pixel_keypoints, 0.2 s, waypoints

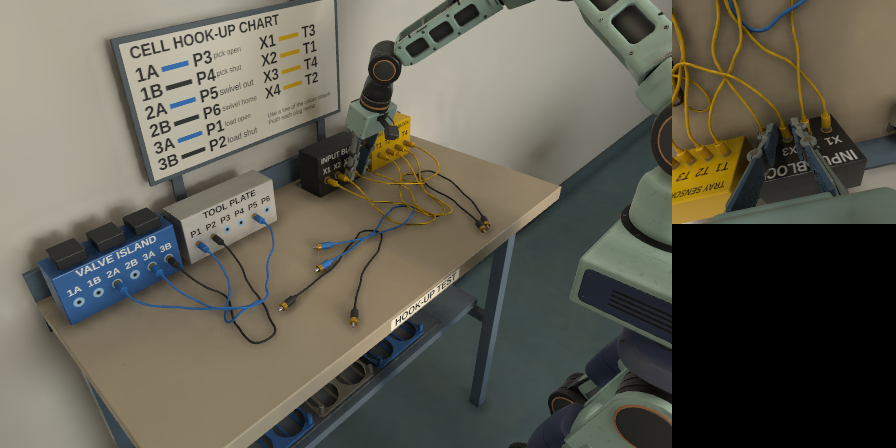R 48 -132 1221, -18 68 71, -72 40 -57, 25. Base. Camera 620, -4 -83 -55

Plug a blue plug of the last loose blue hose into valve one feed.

R530352496
